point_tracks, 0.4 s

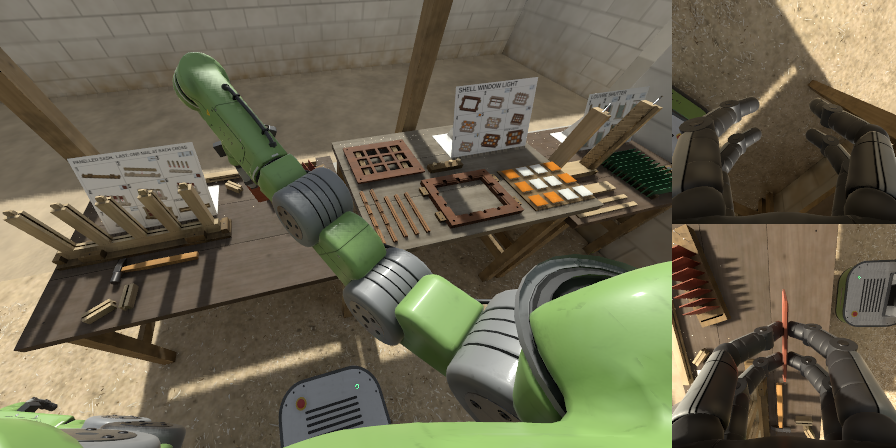R -201 -121 636, 16 51 84, 25 81 -54, 0, tips 19 -5 146, 18 9 146, -18 7 146, -18 -6 146. L -721 505 599, -15 59 79, -85 -49 20, 50, tips 18 33 147, 18 -33 146, -18 -33 146, -18 33 147. Base. Head -14 53. Camera 1540, 0 -61 -80
0: (237.7, 142.2, 0.534)
1: (259.9, 175.4, 0.641)
2: (260.5, 180.7, 0.630)
3: (0.019, -0.005, 0.146)
4: (0.018, 0.009, 0.146)
5: (-0.018, 0.007, 0.146)
6: (-0.018, -0.006, 0.146)
10: (4.3, 427.5, 0.504)
11: (41.3, 414.1, 0.606)
12: (58.2, 432.2, 0.592)
13: (0.018, 0.033, 0.147)
14: (0.018, -0.033, 0.146)
15: (-0.018, -0.033, 0.146)
16: (-0.018, 0.033, 0.147)
base: (0.000, 0.000, 0.000)
head: (-0.247, 0.919)

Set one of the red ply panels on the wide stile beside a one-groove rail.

0: (220.8, 131.4, 0.496)
1: (239.4, 172.7, 0.597)
2: (239.4, 177.9, 0.586)
3: (0.019, 0.026, 0.126)
4: (0.018, -0.035, 0.113)
5: (-0.018, -0.036, 0.113)
6: (-0.018, 0.033, 0.114)
